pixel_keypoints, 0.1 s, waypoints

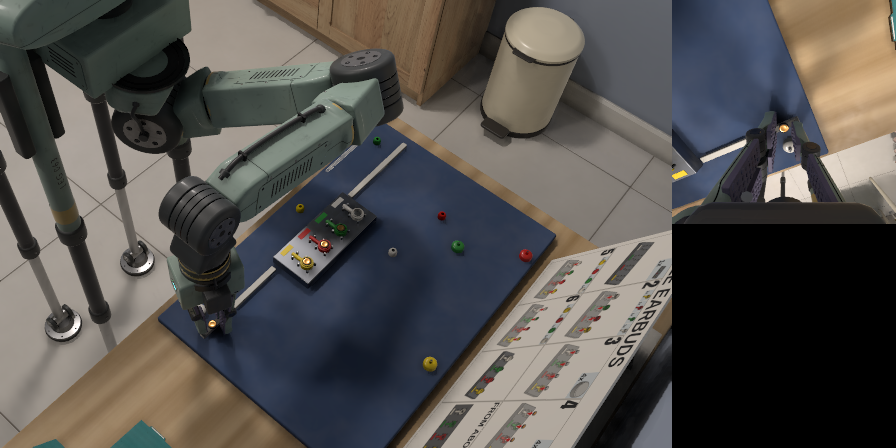R -173 132 1076, -8 57 82, -90 32 -31, 18. Base. Camera 1006, 8 -57 -82

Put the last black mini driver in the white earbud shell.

R370573499385634498365645500 B500500500
